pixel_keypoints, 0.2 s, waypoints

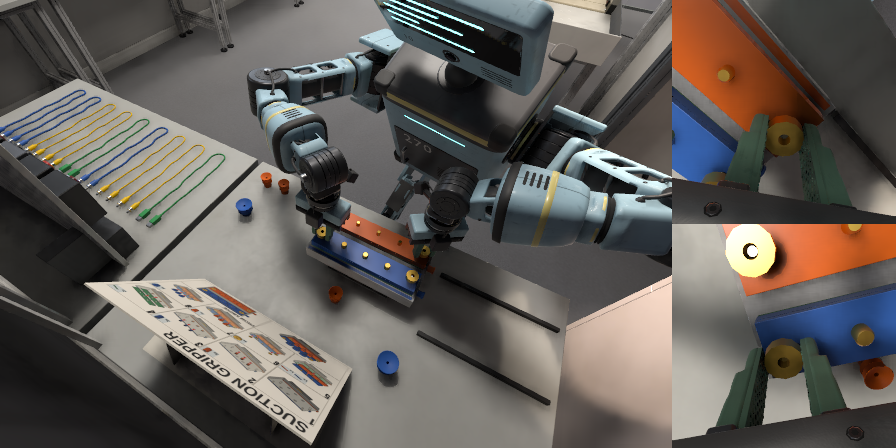R -32 19 740, -5 57 82, 86 44 -26, 27. L 205 63 720, -2 57 82, 100 -6 7, 25. Base. Camera 729, 3 -58 -82

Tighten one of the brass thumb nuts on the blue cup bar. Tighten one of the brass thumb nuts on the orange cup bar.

R487463500480504500492517499 L602495499594540497579538503 B500500500
